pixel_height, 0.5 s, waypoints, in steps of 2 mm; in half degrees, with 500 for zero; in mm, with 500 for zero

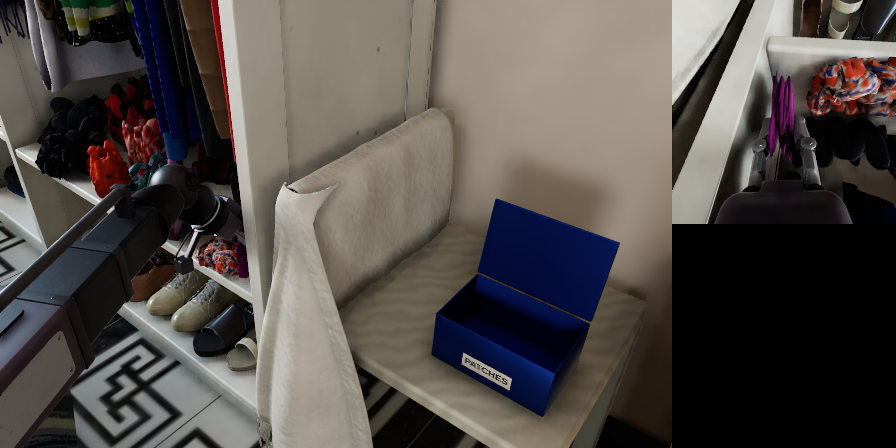R -160 598 838, 48 81 34, -75 17 64, 19. Camera 1118, 0 55 84, 100 1 0

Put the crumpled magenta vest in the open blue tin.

R186274262500500500491
